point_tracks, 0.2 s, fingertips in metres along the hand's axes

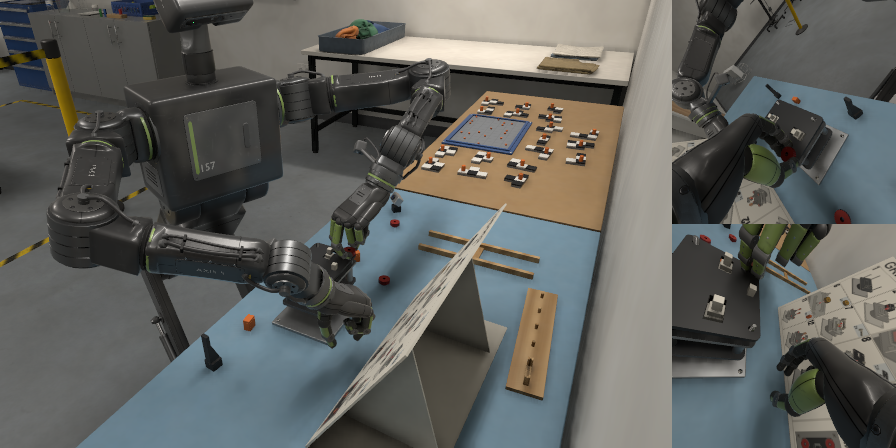R 14 197 893, 1 87 50, 85 -27 45, 31, tips 15 24 125, 24 70 125, 6 69 125, -10 40 66, -21 39 59. L 31 49 1007, 2 87 49, 82 -29 49, 14, tips 23 -35 123, 24 -66 126, 5 -61 124, -10 -41 57, -22 -41 51. Base. Camera 673, -2 -87 -50
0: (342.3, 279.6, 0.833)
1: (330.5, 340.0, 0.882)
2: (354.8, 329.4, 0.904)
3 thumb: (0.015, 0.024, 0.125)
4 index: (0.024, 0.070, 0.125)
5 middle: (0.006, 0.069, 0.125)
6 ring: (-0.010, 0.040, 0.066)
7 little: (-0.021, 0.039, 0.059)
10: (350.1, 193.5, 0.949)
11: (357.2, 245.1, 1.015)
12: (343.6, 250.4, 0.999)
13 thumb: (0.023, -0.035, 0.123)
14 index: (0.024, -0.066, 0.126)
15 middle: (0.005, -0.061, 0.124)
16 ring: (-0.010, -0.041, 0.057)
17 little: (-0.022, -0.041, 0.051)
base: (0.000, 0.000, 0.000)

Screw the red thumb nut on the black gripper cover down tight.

0: (342.4, 279.5, 0.833)
1: (330.5, 339.9, 0.882)
2: (354.8, 329.4, 0.904)
10: (350.0, 193.6, 0.949)
11: (354.7, 246.5, 1.011)
12: (345.6, 248.7, 1.005)
13 thumb: (0.014, -0.056, 0.114)
14 index: (0.021, -0.046, 0.119)
15 middle: (0.005, -0.051, 0.120)
16 ring: (-0.010, -0.043, 0.056)
17 little: (-0.021, -0.041, 0.052)
base: (0.000, 0.000, 0.001)
